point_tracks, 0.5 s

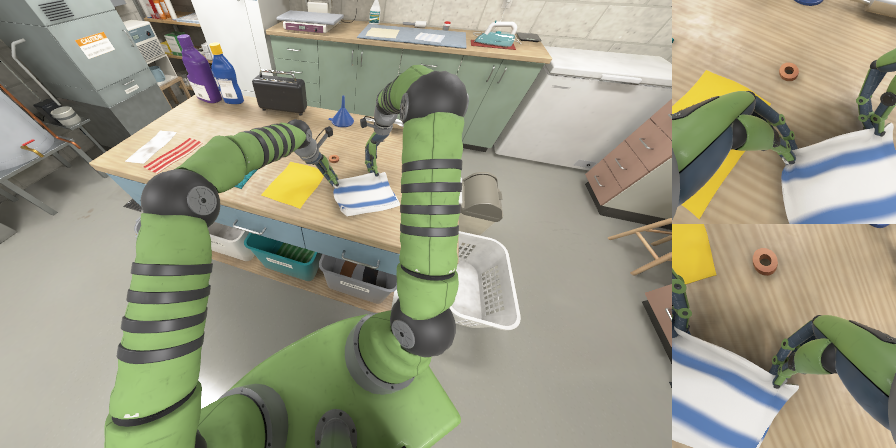R 154 -202 871, 13 94 31, -27 -26 93, 0, tips 15 32 146, 26 41 144, 7 45 144. L -5 -157 836, 55 66 51, 29 42 -86, 0, tips 15 -32 147, 25 -42 144, 5 -43 144. Camera 608, 0 -60 -80
0: (371.9, 138.6, 0.834)
1: (375.6, 171.3, 0.862)
2: (373.4, 171.1, 0.881)
3: (0.015, 0.032, 0.146)
4: (0.026, 0.041, 0.144)
5: (0.007, 0.045, 0.144)
10: (314.7, 154.5, 0.774)
11: (334.5, 181.5, 0.828)
12: (333.0, 180.1, 0.845)
13: (0.015, -0.032, 0.147)
14: (0.025, -0.042, 0.144)
15: (0.005, -0.043, 0.144)

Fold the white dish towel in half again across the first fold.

0: (372.2, 138.6, 0.835)
1: (376.0, 171.3, 0.862)
2: (373.7, 171.1, 0.881)
3: (0.016, 0.060, 0.142)
4: (0.019, 0.027, 0.136)
5: (0.006, 0.035, 0.139)
10: (314.3, 154.4, 0.775)
11: (334.2, 181.4, 0.828)
12: (332.7, 180.0, 0.845)
13: (0.017, -0.060, 0.143)
14: (0.019, -0.029, 0.136)
15: (0.005, -0.034, 0.139)
